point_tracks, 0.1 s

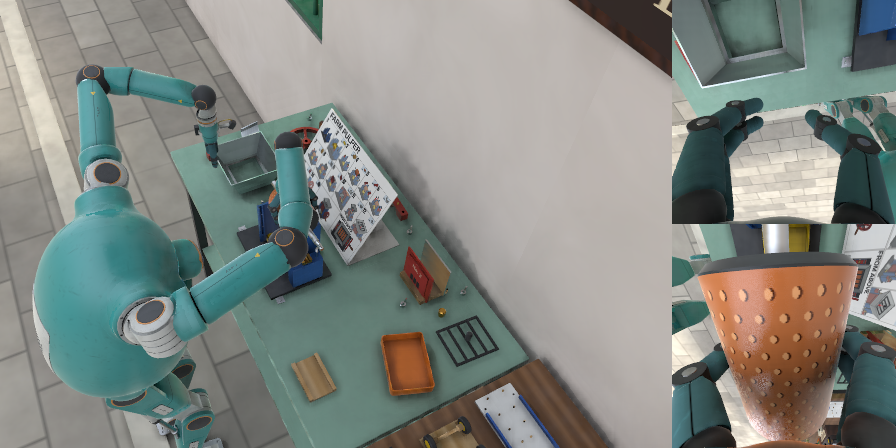R -117 -29 1721, 1 72 69, 89 -33 33, 82, tips 0 -51 145, 12 48 147, -12 48 147. L -386 -214 1939, -4 63 78, 25 76 -60, 46, tips 0 33 146, 12 -31 147, -12 -31 147. Base. Camera 1581, 4 -63 -77
0: (290.3, 179.5, 1.638)
1: (276.3, 218.6, 1.705)
2: (309.5, 206.8, 1.738)
3: (0.000, -0.051, 0.145)
4: (0.012, 0.048, 0.147)
5: (-0.012, 0.048, 0.147)
10: (207.6, 126.6, 1.846)
11: (213.8, 162.5, 1.919)
12: (211.1, 147.9, 1.959)
13: (0.000, 0.033, 0.146)
14: (0.012, -0.031, 0.147)
15: (-0.012, -0.031, 0.147)
base: (0.000, 0.000, 0.000)

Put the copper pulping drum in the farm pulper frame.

0: (284.4, 169.7, 1.670)
1: (273.7, 207.6, 1.739)
2: (301.6, 197.7, 1.767)
3: (0.000, -0.020, 0.141)
4: (0.012, 0.017, 0.142)
5: (-0.012, 0.017, 0.142)
10: (207.3, 126.6, 1.845)
11: (213.5, 162.5, 1.919)
12: (210.9, 147.9, 1.959)
13: (0.000, 0.032, 0.146)
